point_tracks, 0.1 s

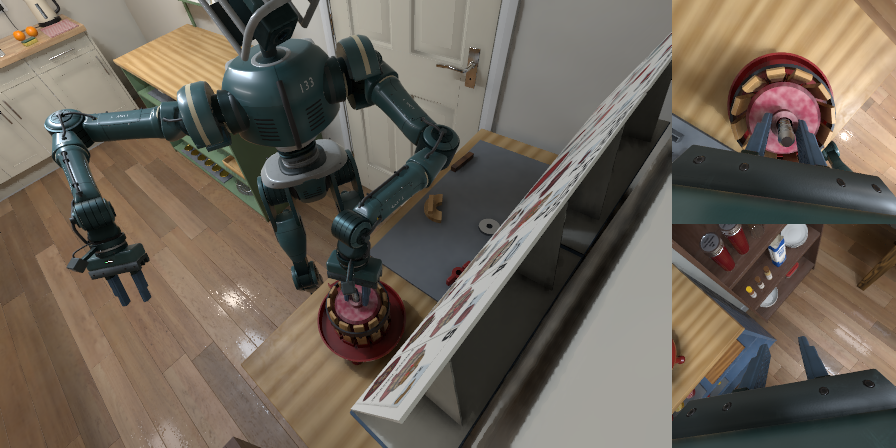R -464 170 800, 21 92 34, -98 21 4, 40. L 48 170 801, 9 77 63, -93 -17 34, 34. Base. Camera 1701, -16 -63 -76
0: (111.8, 250.5, 0.760)
1: (146.7, 294.0, 0.799)
2: (121.9, 299.3, 0.802)
10: (352.8, 260.0, 0.725)
11: (344.9, 293.6, 0.810)
12: (366.7, 299.2, 0.792)
base: (0.000, 0.000, 0.000)

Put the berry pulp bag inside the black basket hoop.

0: (111.9, 250.2, 0.760)
1: (146.7, 293.7, 0.799)
2: (121.9, 299.0, 0.802)
10: (353.1, 260.7, 0.728)
11: (351.8, 295.9, 0.807)
12: (359.9, 298.0, 0.800)
